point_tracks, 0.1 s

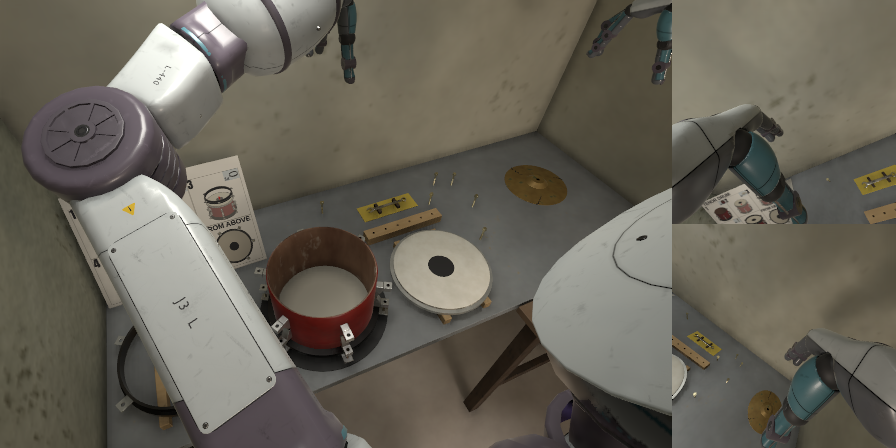R 616 -344 799, 0 67 74, -48 -65 59, 119, tips 21 -13 152, 30 130 154, 6 130 155. L -9 -332 762, 0 67 74, 49 65 -59, 119, tips 21 13 152, 30 -130 154, 6 -130 154. Base. Camera 877, 0 -66 -75
0: (661.7, -2.1, 0.710)
1: (657.6, 74.6, 0.759)
2: (596.2, 48.4, 0.840)
3: (0.021, -0.013, 0.152)
4: (0.030, 0.130, 0.154)
5: (0.006, 0.130, 0.155)
10: (329.8, -8.0, 0.673)
11: (347.9, 73.0, 0.721)
12: (314.9, 46.0, 0.803)
13: (0.021, 0.013, 0.152)
14: (0.030, -0.130, 0.154)
15: (0.006, -0.130, 0.154)
base: (0.000, 0.000, 0.000)

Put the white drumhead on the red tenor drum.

0: (666.6, -3.0, 0.704)
1: (661.8, 74.4, 0.753)
2: (599.8, 47.7, 0.834)
10: (331.7, -10.3, 0.665)
11: (349.8, 71.8, 0.714)
12: (316.4, 44.2, 0.795)
base: (-0.039, -0.016, 0.096)
